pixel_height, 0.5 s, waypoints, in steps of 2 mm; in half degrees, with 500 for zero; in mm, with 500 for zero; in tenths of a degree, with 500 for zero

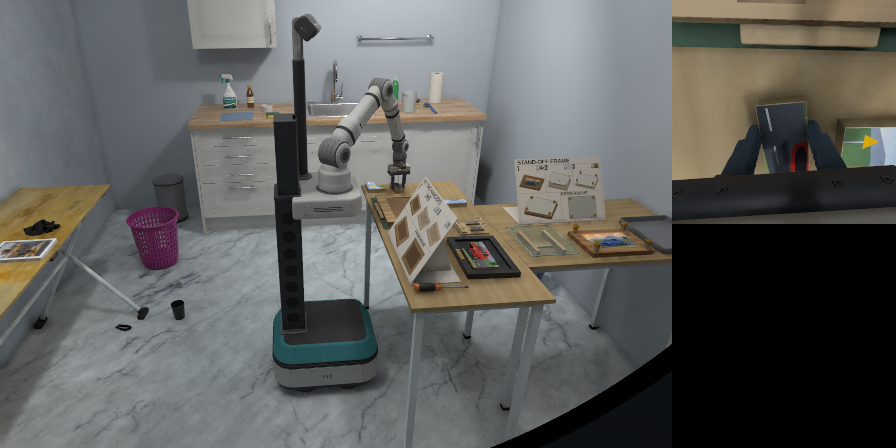R 327 975 2445, 0 100 0, -98 -1 -21, 48. Base. Camera 1802, 0 44 90, 100 0 0

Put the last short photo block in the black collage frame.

R398177439500499500491 B500500500
